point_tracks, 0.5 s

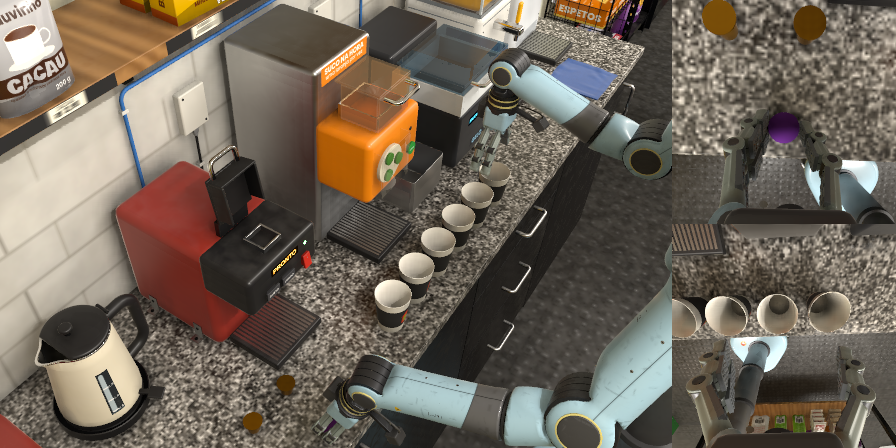R 353 -150 1556, 1 72 70, 57 -57 59, 104. L -11 367 1267, -30 52 80, 57 -58 59, 36. Camera 1177, 0 -72 -70
0: (499.6, 112.6, 1.473)
1: (478.7, 171.0, 1.520)
2: (502.9, 142.8, 1.593)
10: (349.8, 402.1, 1.171)
11: (337.5, 411.0, 1.283)
12: (320.2, 433.6, 1.250)

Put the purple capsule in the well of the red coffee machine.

0: (499.6, 112.7, 1.473)
1: (478.6, 171.1, 1.520)
2: (502.8, 142.8, 1.592)
10: (349.2, 392.6, 1.151)
11: (335.1, 404.6, 1.260)
12: (320.7, 423.2, 1.233)
